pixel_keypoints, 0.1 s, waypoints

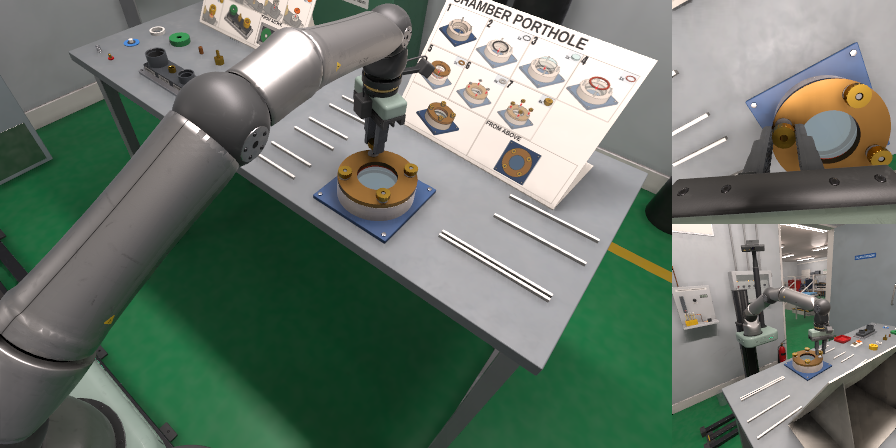R 76 -162 845, -2 65 76, 45 69 -57, 25. Base. Camera 621, 2 -65 -76

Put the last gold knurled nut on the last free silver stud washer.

R543301505533373500541387509 B500500500
